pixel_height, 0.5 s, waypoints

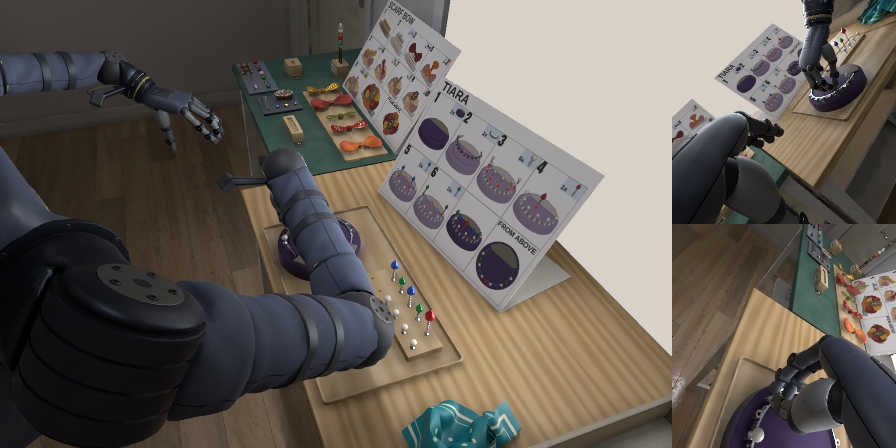R -98 667 775, 5 100 0, -11 0 99, 0, tips 15 41 123, 24 55 124, 6 56 124, -10 41 59, -21 41 54. L -313 593 951, 34 94 -8, -91 35 22, 96, tips 15 12 123, 21 -106 124, 4 -106 125, -13 -107 122, -28 -104 102. Base. Camera 738, 0 66 75, 100 -1 0

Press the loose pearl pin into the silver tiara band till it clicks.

R285218074500500500507t500494501i500504501m500504501r499500503l500500502 Lt500500500 B500500500
